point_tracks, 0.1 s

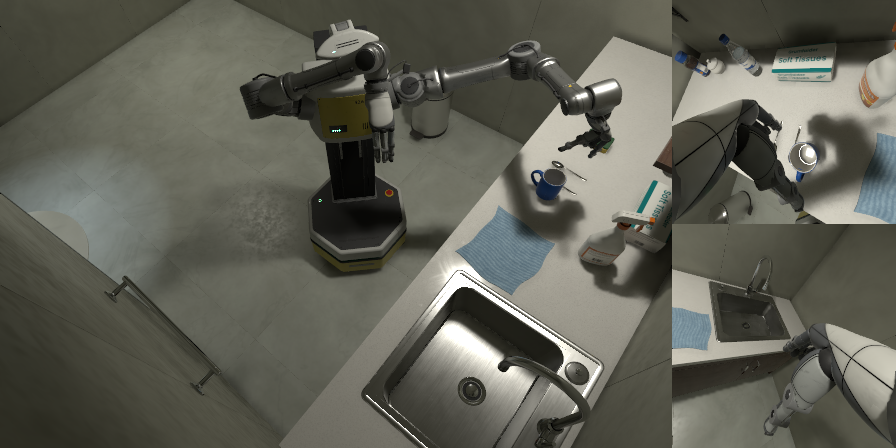R 140 -236 1266, 8 51 86, 7 85 -51, 104, tips 9 -10 133, 25 112 135, 7 113 135, -11 113 131. L 769 -227 1410, -33 52 79, -93 -6 -35, 73, tips 9 10 133, 17 -111 135, 6 -47 81, -11 -44 71. Camera 1404, -9 -51 -86
0: (384.6, 109.7, 1.163)
1: (381.4, 124.3, 1.298)
2: (387.0, 157.2, 1.234)
3: (0.009, -0.010, 0.133)
4: (0.025, 0.112, 0.135)
5: (0.007, 0.113, 0.135)
6: (-0.011, 0.113, 0.131)
10: (608.0, 125.5, 1.316)
11: (566.2, 149.7, 1.394)
12: (587.8, 153.3, 1.427)
13: (0.009, 0.010, 0.133)
14: (0.017, -0.111, 0.135)
15: (0.006, -0.047, 0.081)
16: (-0.011, -0.044, 0.071)

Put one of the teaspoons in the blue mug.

0: (384.4, 109.7, 1.163)
1: (381.2, 124.4, 1.297)
2: (386.8, 157.2, 1.234)
10: (606.9, 130.9, 1.336)
11: (568.8, 158.3, 1.415)
12: (588.7, 155.7, 1.451)
14: (0.017, -0.113, 0.135)
16: (-0.012, -0.044, 0.072)
